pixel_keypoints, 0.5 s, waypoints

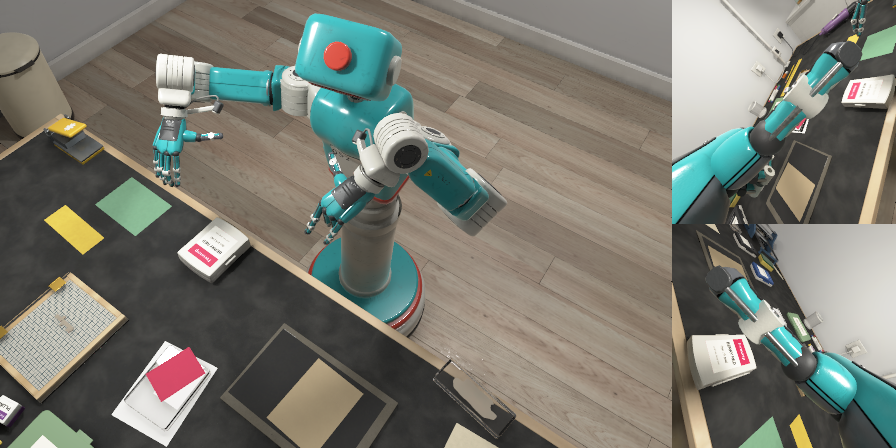R -273 -101 966, 3 66 75, -21 74 -64, 59, tips 80 1 21, 14 69 82, 3 70 83, -8 70 80, -19 69 68. L -2 -3 789, -9 55 83, 86 -38 34, 38, tips 81 -1 21, 14 -72 81, 3 -27 42, -6 -25 39, -19 -60 71. Camera 872, 0 -59 -81

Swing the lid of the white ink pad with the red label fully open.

R323352549342414541348452533t501499500l501500500 L477462583485520570451516588t500500500i500500500m500500500r500500501l500500500
